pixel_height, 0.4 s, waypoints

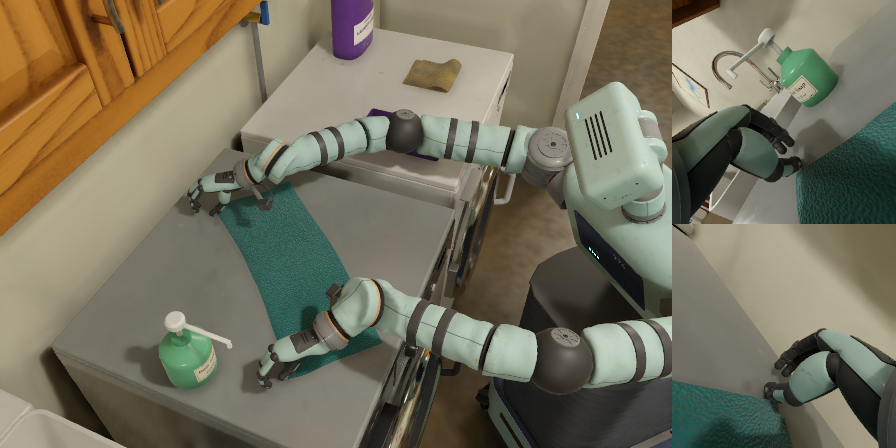R -300 874 895, -42 91 0, -91 -42 1, 19, tips 14 24 104, 18 56 105, 3 56 105. L -124 875 500, -38 91 -18, 82 42 39, 14, tips 13 -27 104, 18 -54 105, 3 -54 105. Camera 892, -2 72 69, 100 3 0

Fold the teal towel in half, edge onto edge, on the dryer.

R209207015501500498517t497483501i500500500m500499500 L279373014500500500514t500513502i500500500m500500500
